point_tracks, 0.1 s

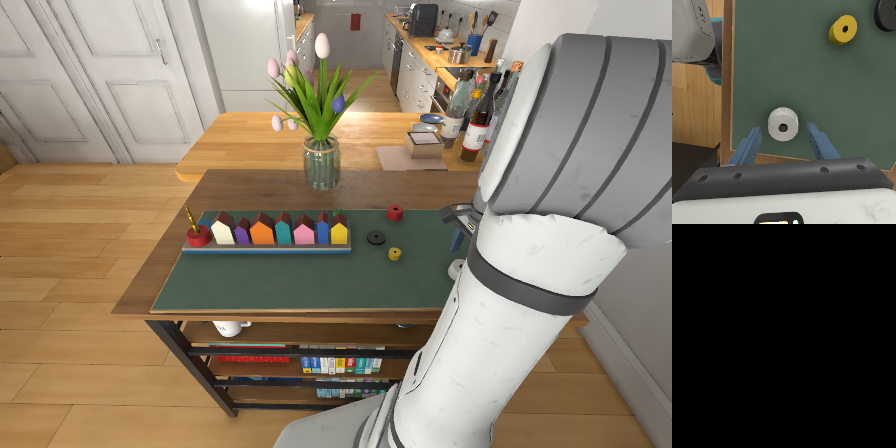R 294 79 645, -1 74 67, -26 -65 72, 65. Base. Head -15 42. Camera 553, 0 -74 -67
0: (482.4, 218.0, 0.564)
1: (475.1, 272.0, 0.614)
2: (453.3, 244.4, 0.675)
base: (0.000, 0.000, 0.000)
head: (-0.263, 0.732)

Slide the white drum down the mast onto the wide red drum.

0: (483.1, 220.0, 0.567)
1: (476.3, 273.7, 0.616)
2: (454.3, 246.1, 0.678)
